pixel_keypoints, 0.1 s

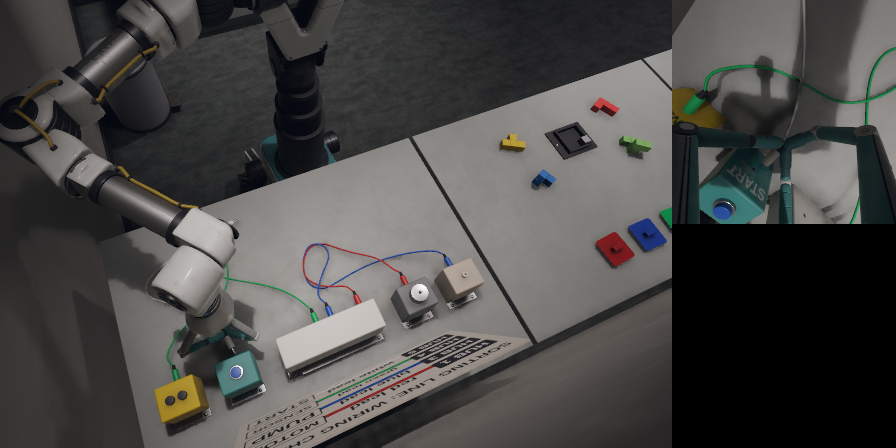R -219 230 875, -1 50 86, 75 -57 34, 2, tips 0 -9 166, 5 4 166, -4 5 165. Base. Camera 910, 5 -43 -90

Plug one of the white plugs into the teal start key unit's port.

R380645497390675498397669496t500507496i493495496m506494496 B500500500
